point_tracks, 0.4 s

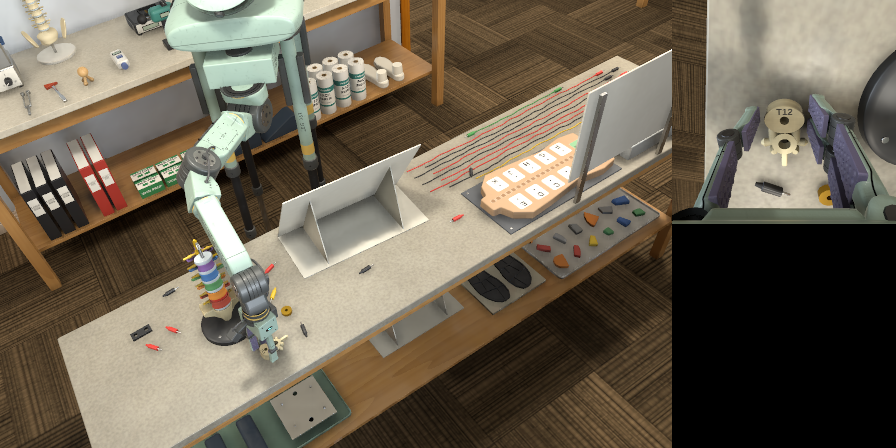R -178 315 1478, 6 73 68, -68 -46 56, 50. Base. Camera 2039, -11 -69 -71
0: (257.3, 318.1, 1.397)
1: (273.2, 355.6, 1.459)
2: (256.2, 339.5, 1.498)
base: (0.000, 0.000, 0.000)

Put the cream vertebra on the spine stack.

0: (257.3, 318.1, 1.397)
1: (271.3, 353.8, 1.464)
2: (258.1, 341.4, 1.494)
